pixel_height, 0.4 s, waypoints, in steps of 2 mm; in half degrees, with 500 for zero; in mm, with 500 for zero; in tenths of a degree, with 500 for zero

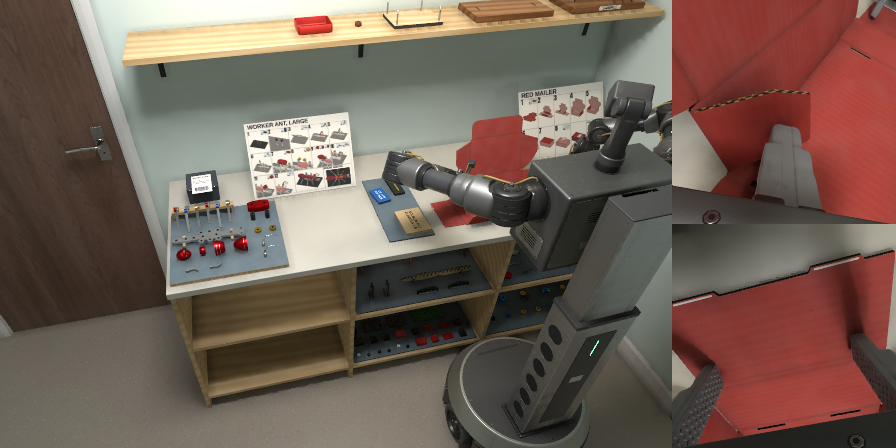R 886 1220 1575, -32 94 -8, 23 0 -97, 100. L 564 1186 1543, 63 58 52, 64 0 -77, 0. Base. Camera 2037, 0 66 75, 100 0 0

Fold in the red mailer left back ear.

R553193402500500500501 L478189425500500500501 B500500500
